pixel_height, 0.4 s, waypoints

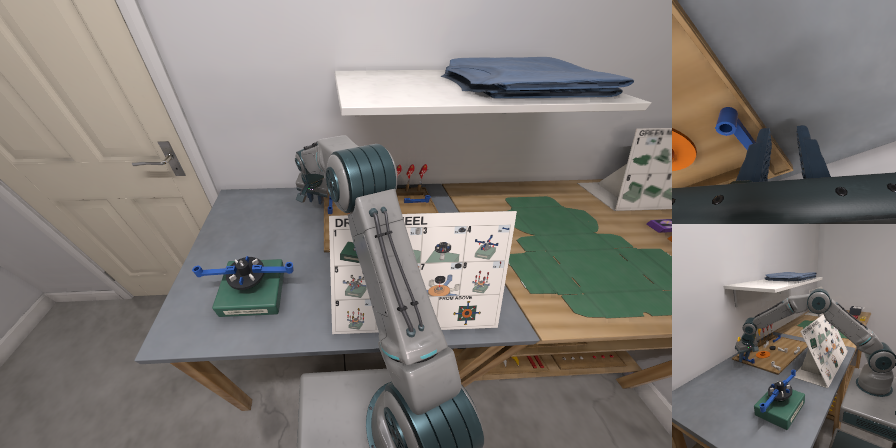R -76 559 715, 0 94 35, -96 -9 26, 25. Base. Camera 616, 0 69 72, 100 0 0

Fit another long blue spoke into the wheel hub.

R328189072507475489500 B500500500
